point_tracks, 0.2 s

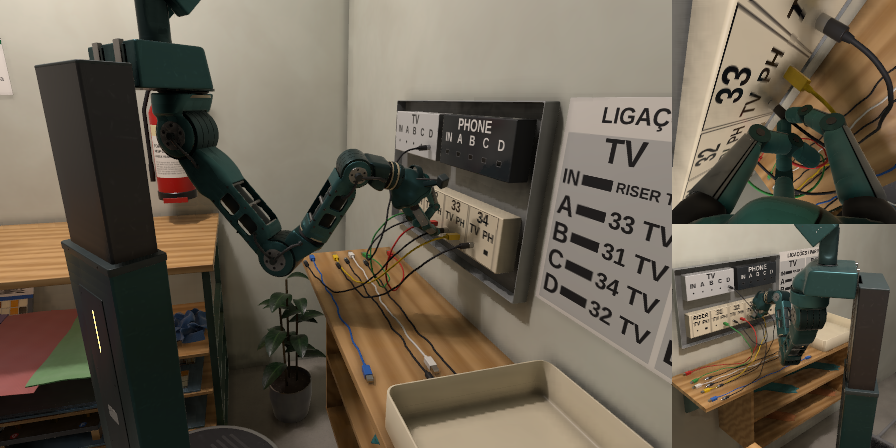R 225 7 895, 58 72 39, -77 64 -3, 17, tips 0 30 107, 9 5 151, -8 5 150. Base. Camera 493, 1 -95 -30
0: (407.1, 186.4, 0.848)
1: (439.8, 220.9, 0.896)
2: (427.5, 231.1, 0.895)
3: (0.000, 0.030, 0.107)
4: (0.009, 0.005, 0.151)
5: (-0.008, 0.005, 0.150)
base: (0.000, 0.000, 0.000)

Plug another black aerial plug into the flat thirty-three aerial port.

0: (411.9, 187.0, 0.852)
1: (441.9, 223.3, 0.899)
2: (434.6, 229.4, 0.899)
4: (0.001, 0.001, 0.146)
5: (0.002, 0.001, 0.145)
